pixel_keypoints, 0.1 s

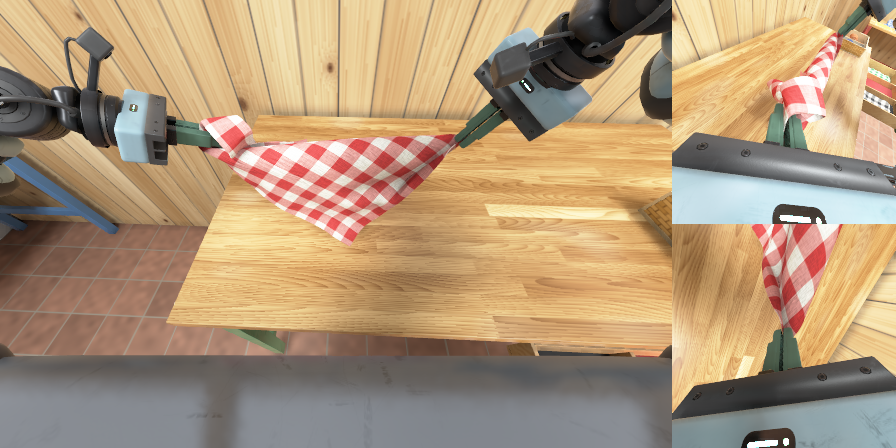R 209 -139 357, -21 25 94, -57 -82 9, 2. L -187 -141 369, 83 -4 55, 38 75 -53, 4. Base. Head 0 55. Camera 1247, 0 -57 -82

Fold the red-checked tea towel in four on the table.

R685279609620377575614366574 L306356587395383580392370583 B500500500
